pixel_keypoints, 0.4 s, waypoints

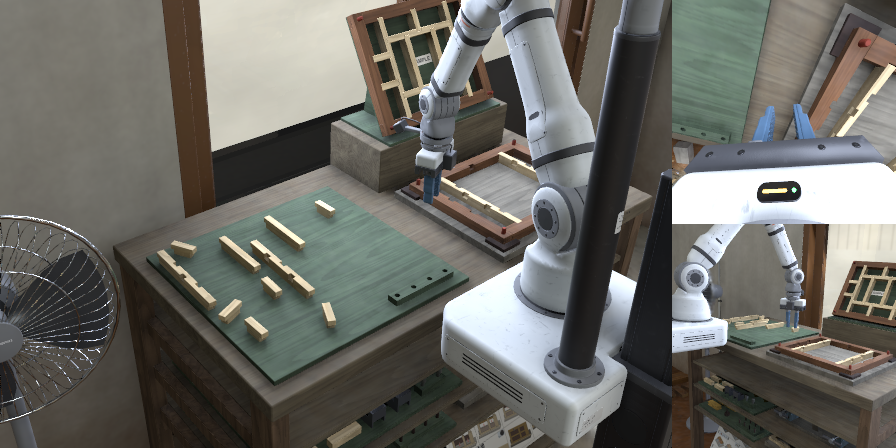R 213 -67 1754, -1 84 54, 46 -48 75, 26. Camera 996, 1 -84 -54

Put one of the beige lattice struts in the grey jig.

R544414451542496451541478455
